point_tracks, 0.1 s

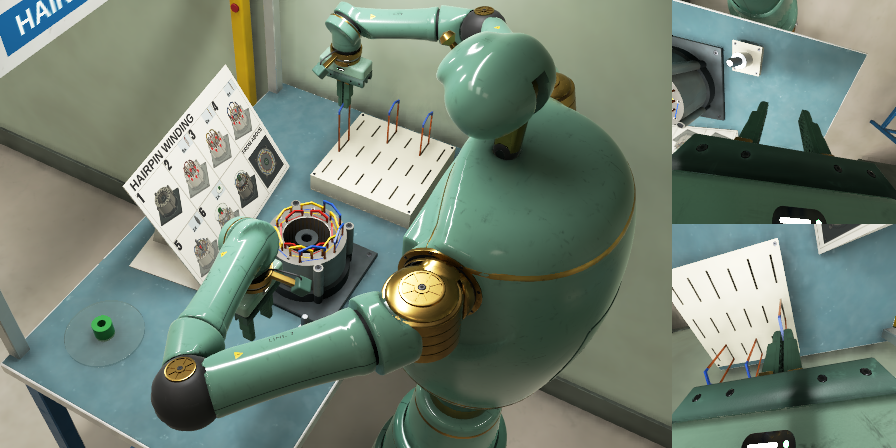R 20 -284 1798, -2 67 75, -88 -37 31, 2. L -135 169 1341, -1 67 74, -49 65 -59, 44. Base. Camera 1334, 2 -67 -74
0: (345.0, 57.2, 1.709)
1: (348.0, 101.6, 1.795)
2: (339.4, 98.6, 1.802)
10: (251.7, 278.1, 1.252)
11: (246.3, 334.6, 1.322)
12: (266.6, 307.9, 1.360)
base: (0.000, 0.000, 0.000)

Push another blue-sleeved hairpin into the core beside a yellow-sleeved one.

0: (346.0, 38.7, 1.674)
1: (348.6, 84.8, 1.760)
2: (340.6, 82.0, 1.766)
10: (251.8, 278.2, 1.251)
11: (246.4, 334.7, 1.322)
12: (266.7, 308.0, 1.359)
